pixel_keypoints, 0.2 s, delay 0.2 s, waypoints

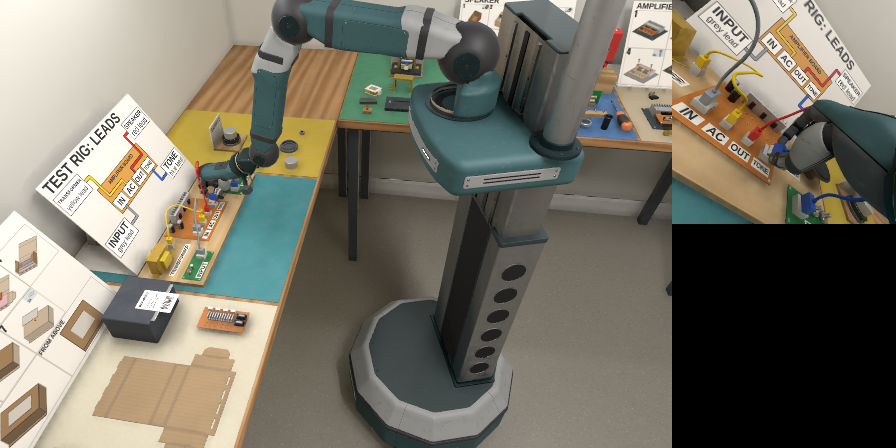R -344 -79 1338, -26 62 74, -94 -33 -5, 6, tips 15 33 124, 15 63 125, 7 44 63. Base. Camera 1711, -2 -72 -69

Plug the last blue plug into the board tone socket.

R374408503380458501375455503t501510497i502491497m500500500 B500500500
